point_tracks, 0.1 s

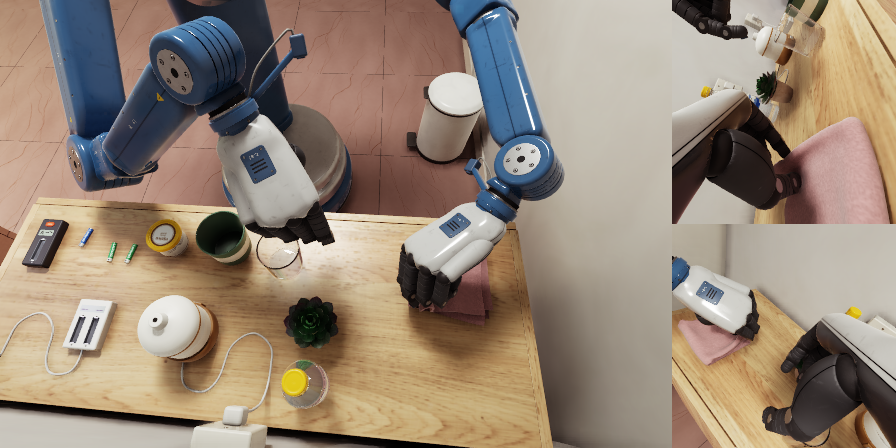R -30 -16 570, 28 33 90, 34 84 -42, 38, tips 21 26 176, 22 107 178, 9 62 106, -14 57 94, -30 56 85. L 165 133 632, 0 84 55, 95 -17 26, 12, tips 22 -41 176, 22 -88 178, 9 -62 106, -14 -57 94, -30 -56 85. Camera 671, -4 -44 -90
0: (287.7, 181.8, 0.462)
1: (311.8, 199.2, 0.582)
2: (322.8, 228.1, 0.558)
3: (0.021, 0.026, 0.176)
4: (0.022, 0.107, 0.178)
5: (0.009, 0.062, 0.106)
6: (-0.014, 0.057, 0.094)
7: (-0.030, 0.056, 0.085)
10: (434.7, 242.6, 0.566)
11: (431.9, 292.9, 0.636)
12: (416.5, 296.9, 0.628)
13: (0.022, -0.041, 0.176)
14: (0.022, -0.088, 0.178)
15: (0.009, -0.062, 0.106)
16: (-0.014, -0.057, 0.094)
17: (-0.030, -0.056, 0.085)

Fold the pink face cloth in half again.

0: (287.8, 181.9, 0.462)
1: (311.8, 199.2, 0.582)
2: (322.9, 228.2, 0.558)
5: (0.009, 0.061, 0.105)
7: (-0.030, 0.056, 0.084)
10: (433.6, 241.8, 0.557)
11: (433.5, 292.1, 0.628)
12: (413.8, 297.5, 0.617)
13: (0.022, -0.035, 0.176)
14: (0.021, -0.093, 0.178)
15: (0.008, -0.062, 0.105)
